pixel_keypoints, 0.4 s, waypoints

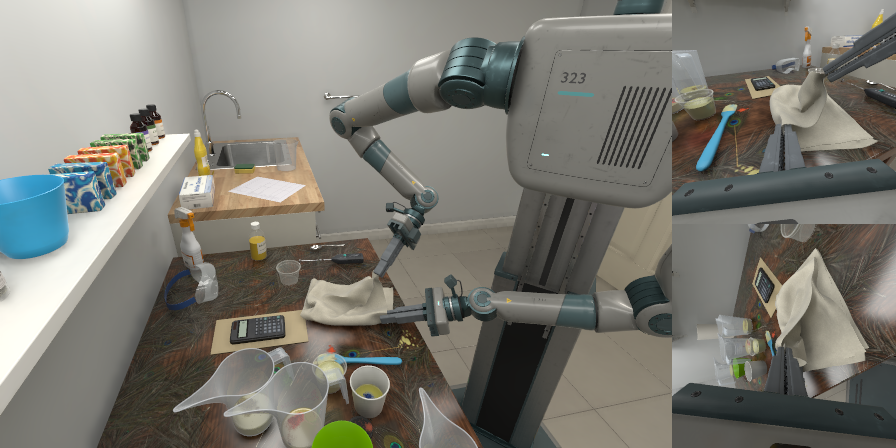R 125 137 998, -55 81 -22, 46 50 74, 2. L 136 259 968, -92 21 32, 16 -55 82, 4. Camera 1508, 0 -89 -46

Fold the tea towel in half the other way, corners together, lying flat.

R564521502543571506545574499 L591632497548636491548645502
